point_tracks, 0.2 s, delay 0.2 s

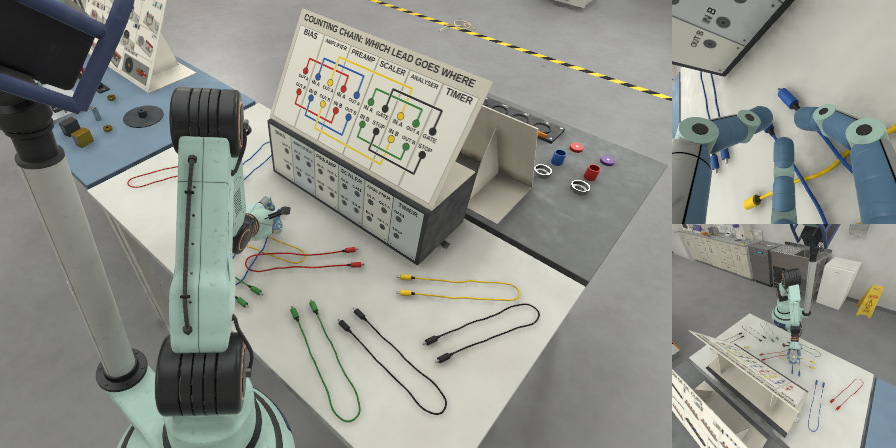R -177 -23 1229, 21 -17 96, -14 97 21, 21, tips 0 -19 147, 16 9 146, -16 9 146. Base. Camera 925, 0 -69 -72
0: (252.0, 222.3, 1.114)
1: (270.1, 207.1, 1.225)
2: (268.4, 222.0, 1.233)
3: (0.000, -0.019, 0.147)
4: (0.016, 0.009, 0.146)
5: (-0.016, 0.009, 0.146)
base: (0.000, 0.000, 0.000)

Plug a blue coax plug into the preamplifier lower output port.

0: (253.0, 223.3, 1.116)
1: (270.6, 207.6, 1.227)
2: (268.8, 222.9, 1.236)
4: (0.017, 0.010, 0.146)
5: (-0.017, 0.010, 0.146)
